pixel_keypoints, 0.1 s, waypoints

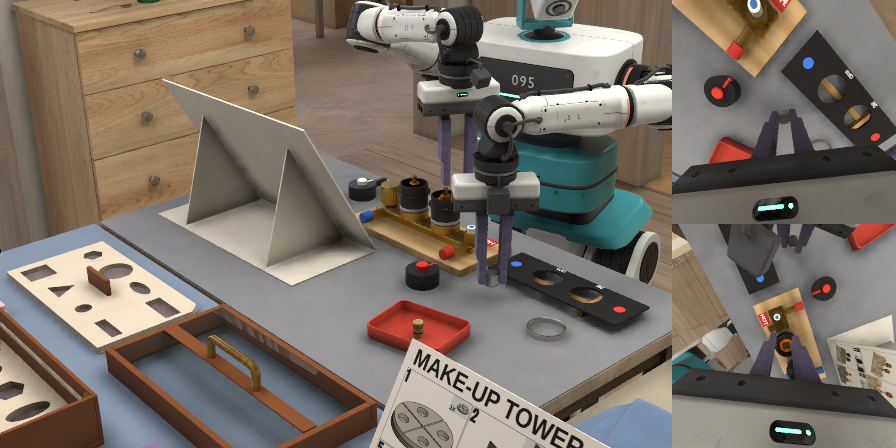R 207 -82 1749, 3 91 41, -99 9 -14, 28. L 248 80 1627, 3 91 40, 100 -3 -1, 21. Base. Camera 791, -3 -91 -41

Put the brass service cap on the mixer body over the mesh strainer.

R578307529597402530557408528 L642408549651508548630508548 B500500500
